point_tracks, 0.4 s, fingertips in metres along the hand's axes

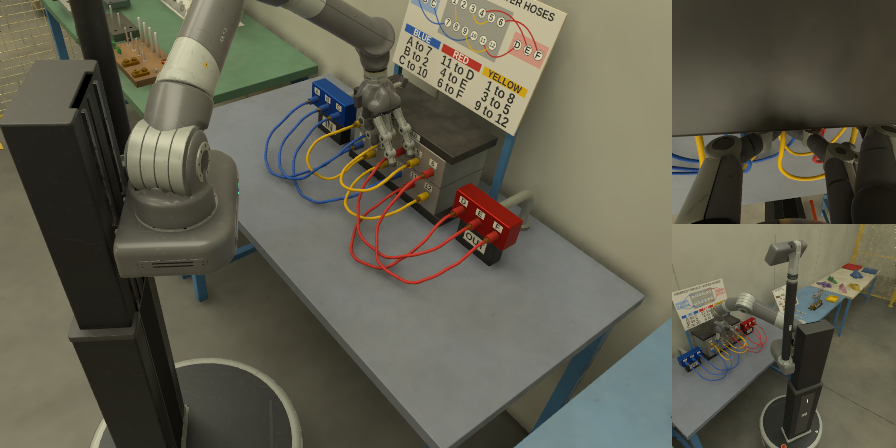R 112 -219 1540, 8 79 61, 56 47 -68, 3, tips 0 -14 175, 30 95 176, 0 12 176, -30 96 176. Base. Camera 1026, 5 -74 -67
0: (375.6, 98.8, 1.467)
1: (374.7, 138.7, 1.548)
2: (380.1, 142.0, 1.533)
3 thumb: (0.000, -0.014, 0.175)
4 index: (0.030, 0.095, 0.176)
5 middle: (0.000, 0.012, 0.176)
6 ring: (-0.030, 0.096, 0.176)
base: (0.000, 0.000, 0.000)

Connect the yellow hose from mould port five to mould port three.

0: (375.5, 98.9, 1.466)
1: (373.8, 138.3, 1.549)
2: (380.9, 142.6, 1.529)
3 thumb: (0.000, -0.031, 0.175)
4 index: (0.030, 0.114, 0.164)
5 middle: (0.000, 0.025, 0.176)
6 ring: (-0.030, 0.112, 0.167)
